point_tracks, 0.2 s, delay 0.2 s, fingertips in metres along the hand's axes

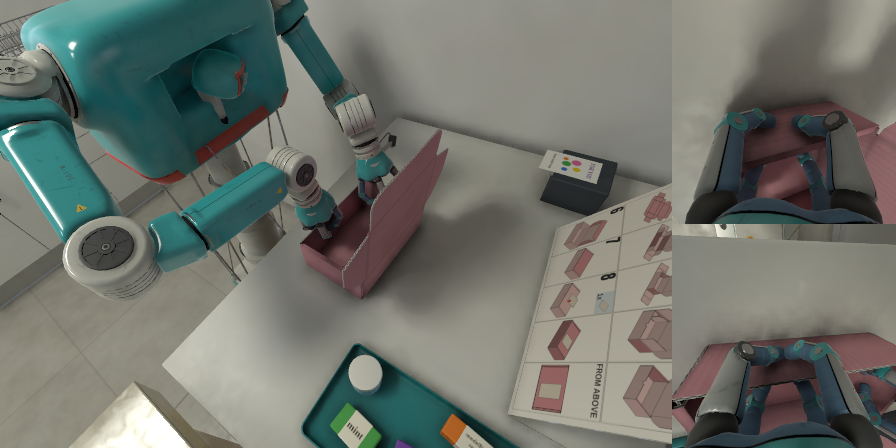R -20 9 734, 27 50 82, 95 -30 -13, 3, tips 0 -8 119, 9 0 120, 0 8 119, -7 0 119. L 119 -62 771, 37 75 55, 93 -33 -16, 29, tips 0 20 120, 21 0 120, 0 -23 121, -18 0 119. Base. Camera 605, -11 -64 -76
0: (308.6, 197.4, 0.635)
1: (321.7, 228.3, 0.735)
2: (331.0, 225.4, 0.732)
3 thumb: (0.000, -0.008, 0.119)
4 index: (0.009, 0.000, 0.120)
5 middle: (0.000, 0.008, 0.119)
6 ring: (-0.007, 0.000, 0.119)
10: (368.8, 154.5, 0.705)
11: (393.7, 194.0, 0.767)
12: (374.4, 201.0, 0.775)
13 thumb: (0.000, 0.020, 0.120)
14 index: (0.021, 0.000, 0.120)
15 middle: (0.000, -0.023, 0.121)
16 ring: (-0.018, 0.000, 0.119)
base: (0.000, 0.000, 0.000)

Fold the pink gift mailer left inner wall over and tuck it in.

0: (309.5, 200.4, 0.641)
1: (322.3, 230.6, 0.741)
2: (330.4, 228.1, 0.739)
3 thumb: (0.000, 0.004, 0.110)
4 index: (-0.015, 0.000, 0.101)
5 middle: (0.000, -0.015, 0.102)
6 ring: (0.015, 0.000, 0.102)
10: (369.3, 155.4, 0.708)
11: (388.4, 196.3, 0.774)
12: (380.6, 199.2, 0.777)
13 thumb: (0.000, 0.002, 0.109)
14 index: (-0.007, 0.000, 0.102)
15 middle: (0.000, 0.007, 0.103)
16 ring: (0.008, 0.000, 0.102)
